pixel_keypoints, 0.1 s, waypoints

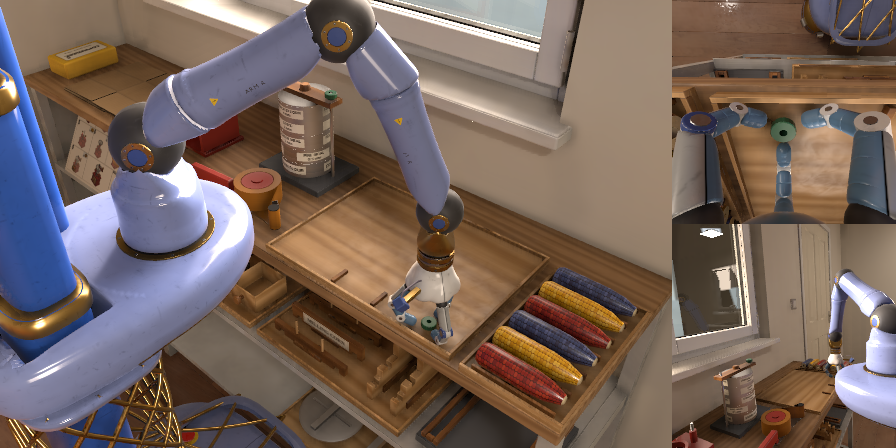R 165 182 1166, 1 81 59, -31 -56 77, 42, tips 0 -29 133, 25 15 132, -25 14 132. Base. Camera 1591, -2 -81 -59

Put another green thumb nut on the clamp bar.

R596574500596663505586638494t500506500i491495500m509495500 B500500500
